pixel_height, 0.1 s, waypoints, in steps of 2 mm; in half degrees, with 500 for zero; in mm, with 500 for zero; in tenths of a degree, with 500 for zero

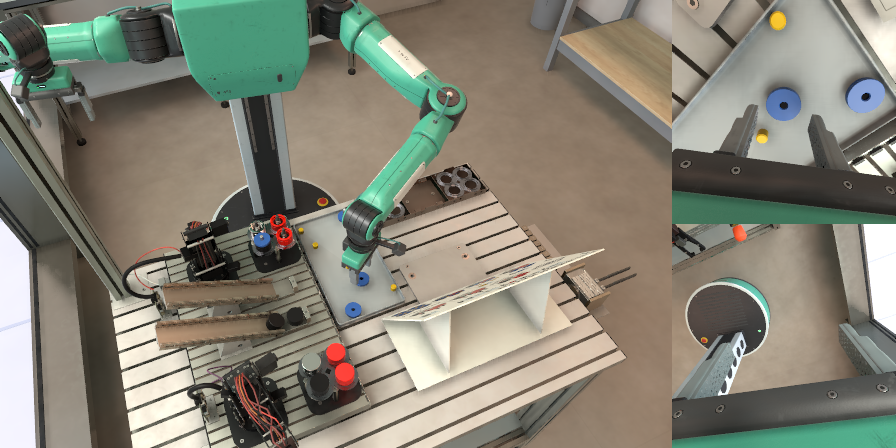R -644 757 922, -1 100 1, -98 -1 -21, 110. L 47 1076 700, 0 100 1, -53 1 -85, 53. Base. Camera 1926, -1 78 62, 100 1 0

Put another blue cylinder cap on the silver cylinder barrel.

R063117584499500499500 L360271422499500500500 B500500500
